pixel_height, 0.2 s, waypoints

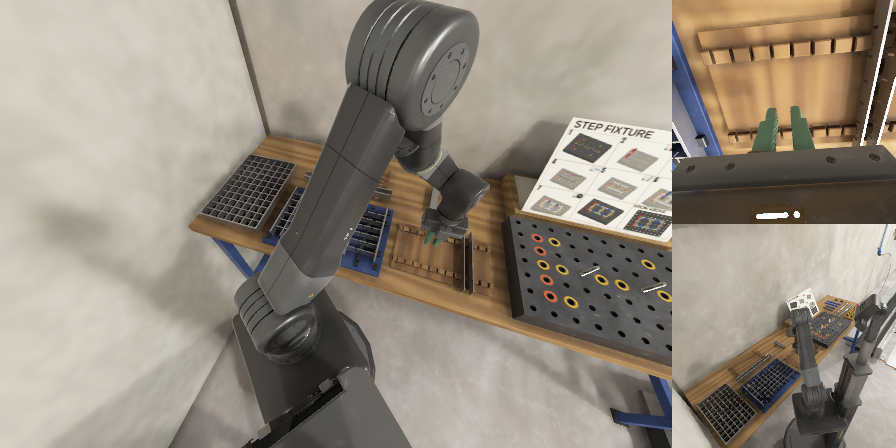R 297 599 364, 0 100 0, 95 0 -31, 15. Base. Head -32 54. Camera 659, 0 81 58, 100 0 0

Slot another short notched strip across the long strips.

R446244060500500499500 B500500500
